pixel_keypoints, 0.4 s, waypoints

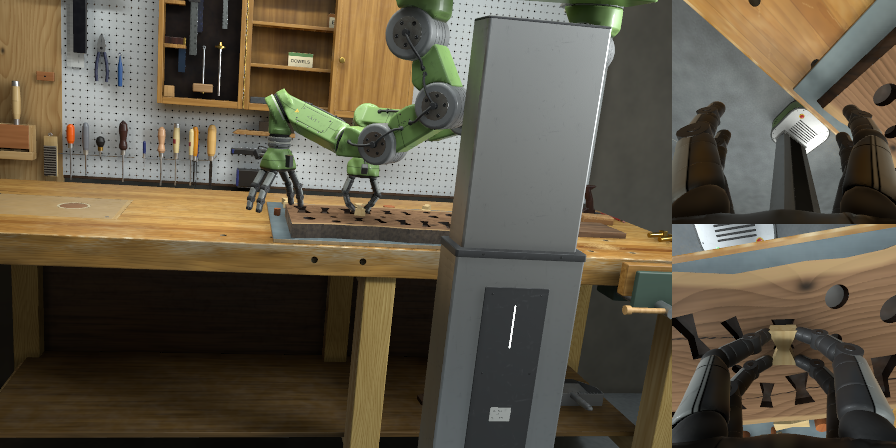R 69 -49 1899, -8 97 21, -100 -7 -5, 22, tips 18 -20 146, 18 19 146, -18 20 146, -18 -21 146. L -159 -53 1721, -8 97 21, 67 -11 74, 126, tips 18 74 147, 18 -74 147, -18 -74 147, -18 74 147. Base. Camera 1315, 8 -97 -22

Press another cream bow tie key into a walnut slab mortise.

R525421501527481501517481501t500508497i500488496m500487496r500513496 L442401500 B500500500
